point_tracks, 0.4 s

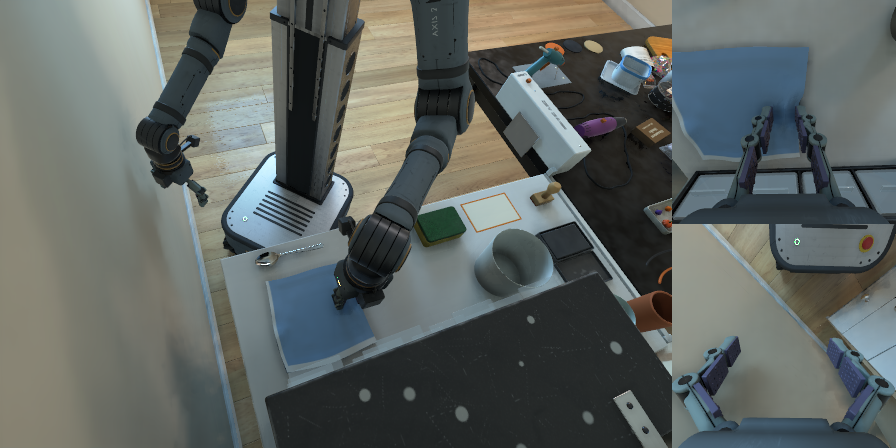R -403 -78 941, -13 47 87, 90 43 -10, 106. L 26 136 650, -13 48 87, 94 -21 26, 29. Camera 1450, 13 -47 -87
0: (171.4, 166.2, 0.836)
1: (163.7, 183.8, 0.947)
2: (204.2, 203.6, 0.935)
10: (361.8, 274.0, 0.546)
11: (361.4, 293.6, 0.657)
12: (336.6, 300.7, 0.644)

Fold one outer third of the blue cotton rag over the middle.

0: (171.5, 166.3, 0.836)
1: (163.8, 183.9, 0.947)
2: (204.3, 203.8, 0.935)
10: (361.3, 274.8, 0.549)
11: (360.7, 294.0, 0.659)
12: (337.4, 300.8, 0.647)
